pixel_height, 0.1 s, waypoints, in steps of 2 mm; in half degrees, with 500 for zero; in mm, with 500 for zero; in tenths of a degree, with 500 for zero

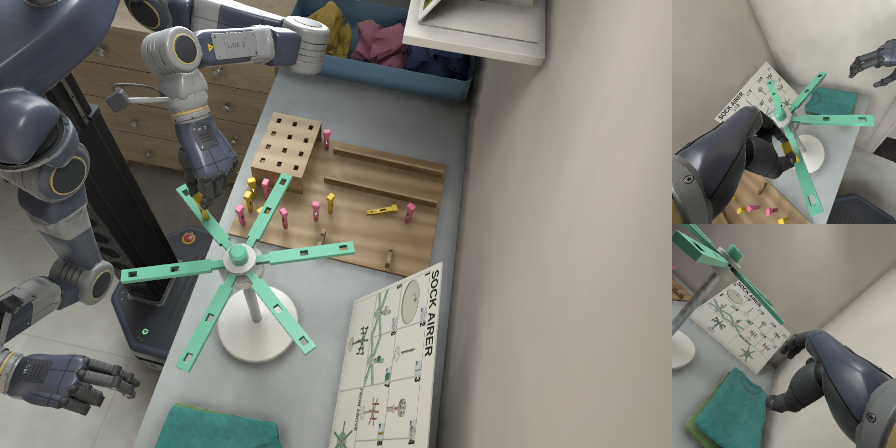R -331 845 188, 56 81 -17, 82 -57 0, 70, tips 15 4 125, 24 89 126, 6 89 125, -10 40 66, -21 39 60. L -209 730 485, -19 97 -17, -65 0 76, 7, tips 16 -31 124, 15 -62 125, 6 -45 65, -10 -43 57, -21 -41 53. Base. Camera 1893, 3 86 51, 100 -3 0

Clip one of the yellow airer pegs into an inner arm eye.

R111390524500500500501t500499500i500500500m500500500r500500499l499501499 L200198580500508500493t501493499i501506498m500500500r500500500l500500500 B501500500
